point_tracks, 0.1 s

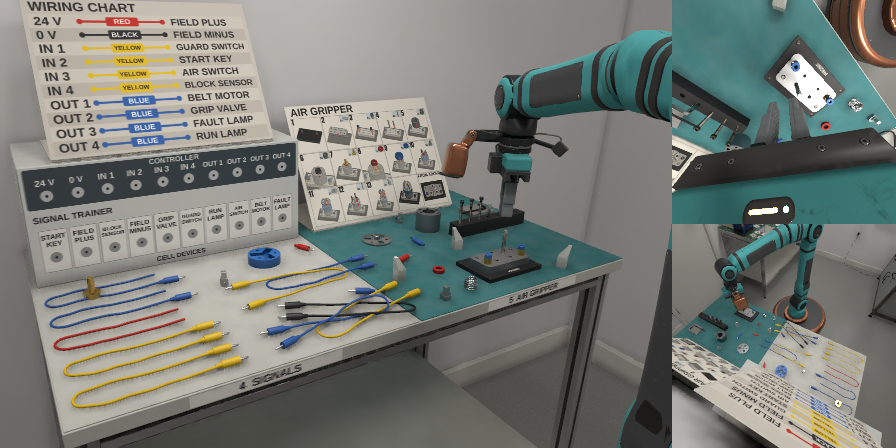R 346 -31 1168, -3 94 35, -7 35 -94, 15. Base. Camera 485, 2 -94 -35
0: (513.0, 150.2, 1.126)
1: (503.1, 205.2, 1.185)
2: (506.7, 210.8, 1.151)
base: (0.000, 0.000, 0.000)

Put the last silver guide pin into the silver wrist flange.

0: (507.1, 136.2, 1.189)
1: (497.3, 188.7, 1.251)
2: (502.9, 194.6, 1.211)
